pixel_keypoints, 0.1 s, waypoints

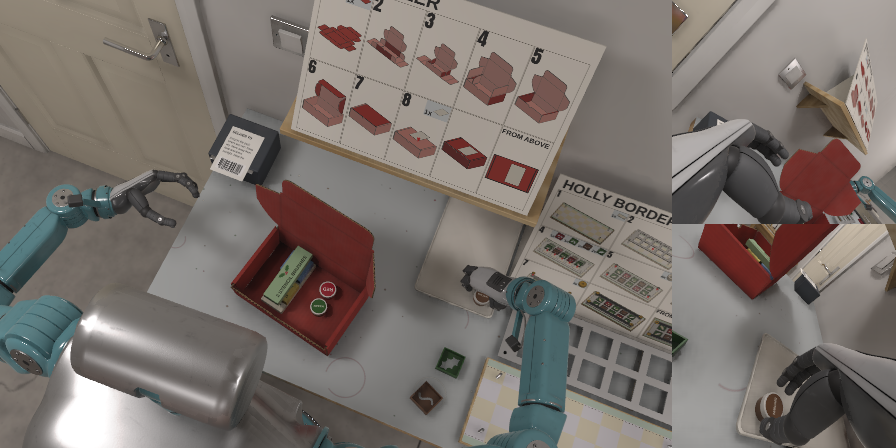R 298 144 1438, 7 32 95, -72 -64 27, 43, tips 15 18 124, 22 76 125, 4 75 125. L -298 -34 1359, 87 46 -18, -49 80 -34, 60, tips 15 -10 124, 21 -84 125, 4 -84 125. Base. Camera 2281, 0 -39 -92

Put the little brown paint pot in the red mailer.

R652584508657622507632589508t500500500i500500500m500499500 L295431501333499500359446501t500500500i500499500m500499500 B500500500
